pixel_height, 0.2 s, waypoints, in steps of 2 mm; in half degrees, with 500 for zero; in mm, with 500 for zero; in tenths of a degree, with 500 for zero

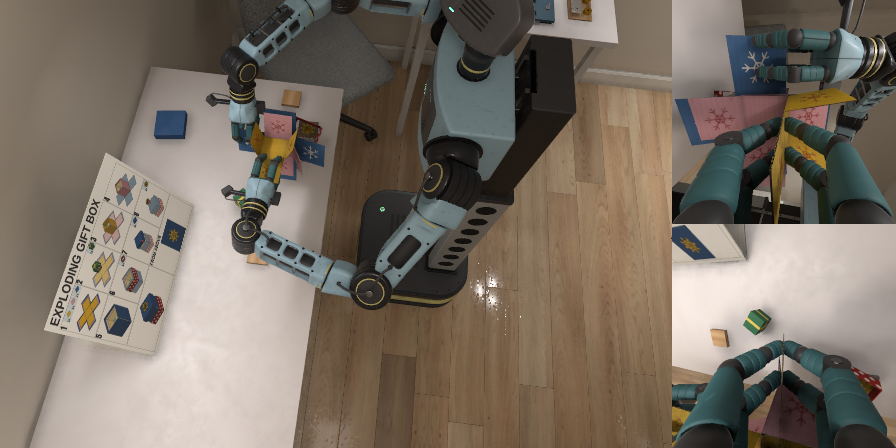R -206 1146 692, -4 96 -28, 10 28 95, 0, tips 19 -6 130, 19 5 130, -19 3 129, -19 -8 129. L -135 1105 606, 20 15 97, 2 -99 15, 0, tips 19 5 128, 19 -5 129, -19 -5 131, -19 6 129. Base. Camera 2118, 2 93 37, 100 -2 0

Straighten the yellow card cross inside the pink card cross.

R247137486500500500500t500517491i500472480m501482490r500522487 L271159507t500483491i500531475m500536471r500468476 B500500500
